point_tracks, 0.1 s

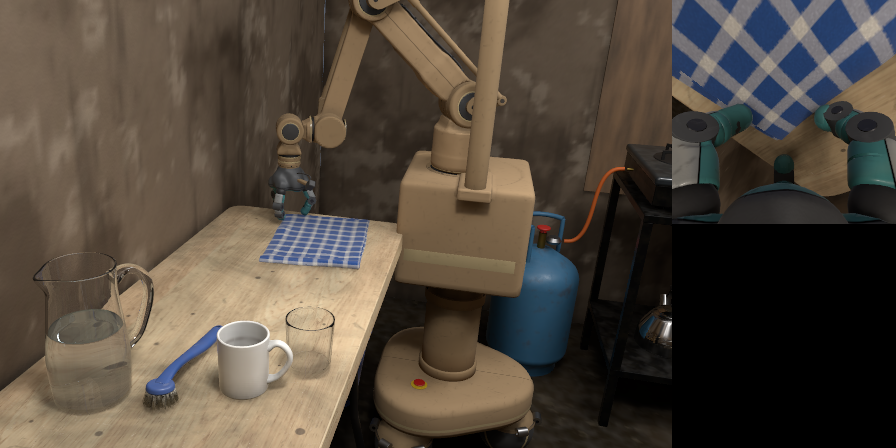R -128 -40 1712, -4 94 35, -99 1 -14, 64, tips 0 -43 120, 36 21 119, -37 21 119. Camera 592, 4 -94 -35
0: (288.1, 165.0, 1.671)
1: (303.0, 208.1, 1.718)
2: (272.0, 208.3, 1.707)
3: (0.000, -0.043, 0.120)
4: (0.036, 0.021, 0.119)
5: (-0.037, 0.021, 0.119)

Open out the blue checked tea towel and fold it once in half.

0: (288.0, 166.3, 1.672)
1: (302.9, 209.3, 1.719)
2: (271.9, 209.5, 1.708)
3: (0.000, -0.042, 0.119)
4: (0.037, 0.021, 0.120)
